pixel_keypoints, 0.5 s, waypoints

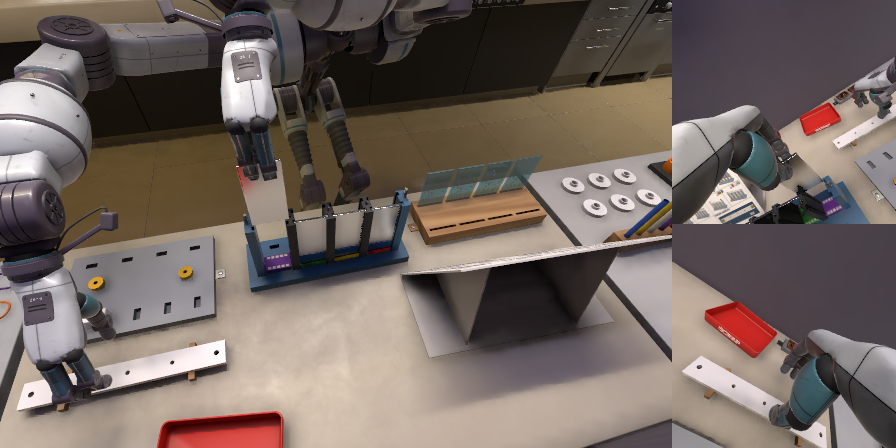R -380 213 549, -1 65 76, 23 74 -63, 59, tips 22 19 153, 30 98 155, 5 98 154. L -122 -90 524, -1 66 75, -24 -73 64, 0, tips 22 -47 153, 30 -67 154, 6 -67 154. Camera 669, 2 -63 -78

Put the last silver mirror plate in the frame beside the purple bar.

R221647500271658503261733497t500500500 L405308517420411512421422512t502487496i499509497m500504498
